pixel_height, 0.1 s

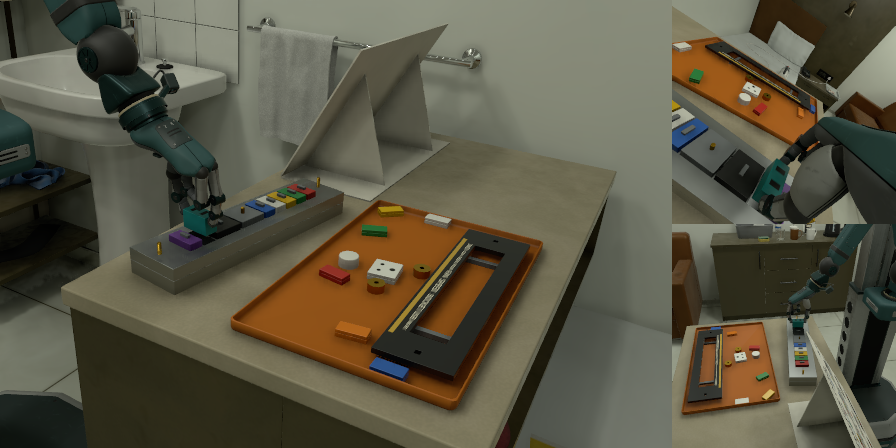R -166 395 849, 9 99 13, 79 1 -61, 25, tips 15 18 124, 16 72 125, 6 45 62. Base. Camera 475, 3 43 90, 100 -6 0

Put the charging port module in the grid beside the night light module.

R197216074500500500485t502521495i502479494m500500500 B500500500
